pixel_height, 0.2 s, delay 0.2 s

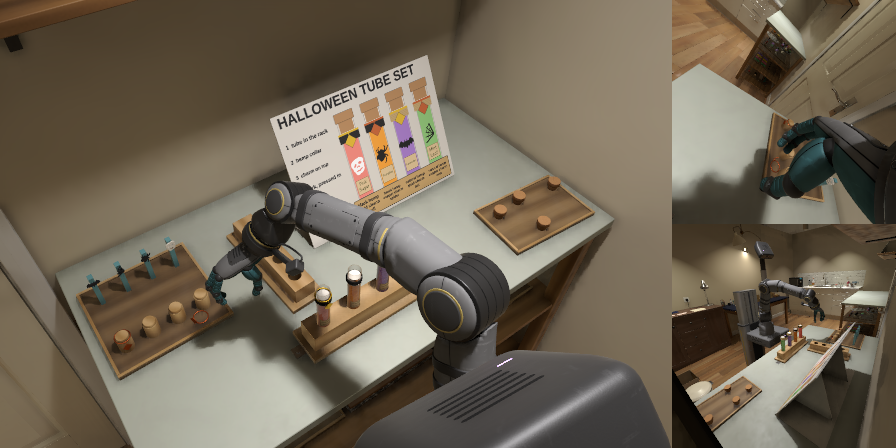R -168 802 567, 1 100 -1, -98 1 -21, 44, tips 13 11 104, 20 68 105, 6 67 105. Base. Camera 960, 0 74 67, 100 0 0

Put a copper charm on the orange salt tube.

R169308128501519501499t500500500i500500500m500500500 B500500500
